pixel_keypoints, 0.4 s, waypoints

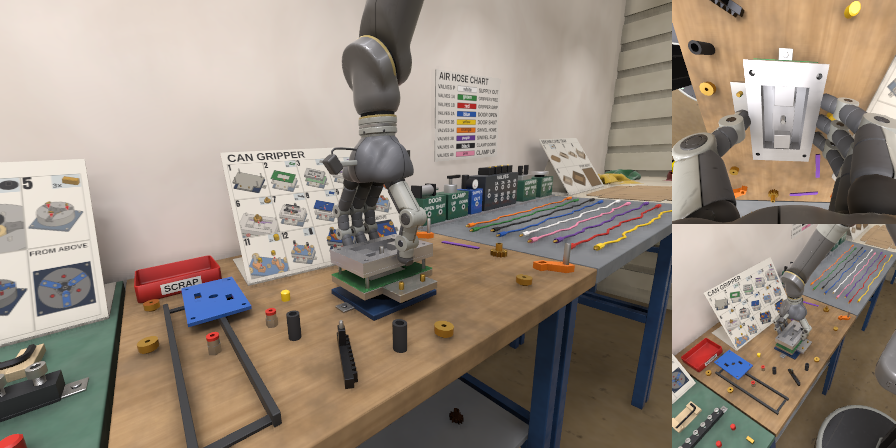R 76 32 514, 6 97 22, -54 -15 83, 86, tips 0 -56 176, 30 53 178, 0 53 178, -30 53 178. Base. Camera 241, -6 -97 -22

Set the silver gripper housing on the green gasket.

R542427503563541516528524491t500526497i500485499m500484499r500485499
